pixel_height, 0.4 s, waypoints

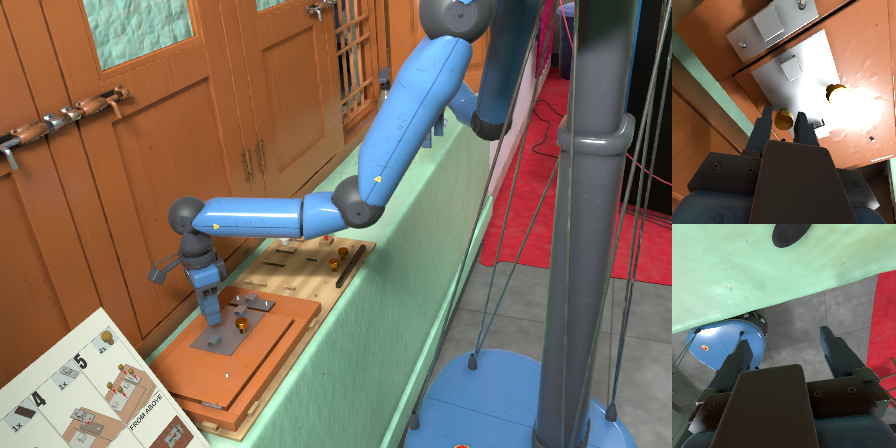R 234 658 1740, 0 100 0, 47 0 88, 94. L -322 717 1006, 0 100 0, 47 0 -88, 32. Base. Camera 791, -4 47 88, 100 9 0

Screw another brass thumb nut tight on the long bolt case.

R432137133 L210312073500424500498 B500500501
